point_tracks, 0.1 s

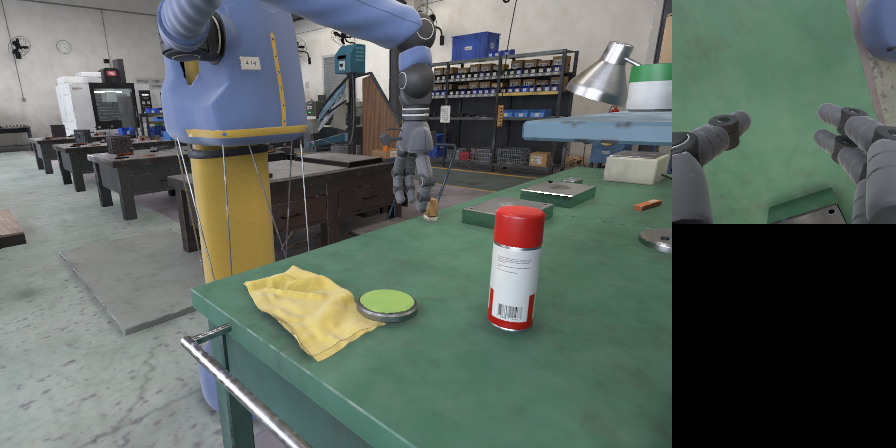R 183 -60 974, 3 96 27, -23 -26 94, 69, tips 0 -47 177, 15 45 178, -15 45 178. Camera 1175, -3 -96 -28
0: (413.9, 145.9, 0.941)
1: (420.6, 201.4, 0.932)
2: (405.4, 193.9, 1.015)
3: (0.000, -0.047, 0.177)
4: (0.015, 0.045, 0.178)
5: (-0.015, 0.045, 0.178)

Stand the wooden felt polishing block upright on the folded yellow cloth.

0: (419.3, 142.3, 0.991)
1: (424.7, 195.0, 0.981)
2: (411.8, 188.2, 1.066)
